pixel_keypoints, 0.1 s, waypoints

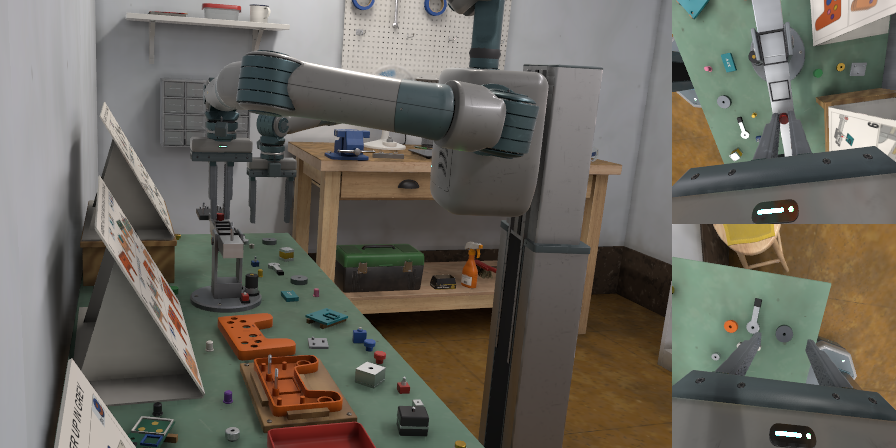R -182 -16 1949, -5 97 22, 96 -1 29, 84. L -257 -24 1568, -6 97 23, -96 1 -29, 17. Base. Camera 503, 6 -97 -22

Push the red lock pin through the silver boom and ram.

R435426500415490500452490500 L385402500374483499394482501 B500500500
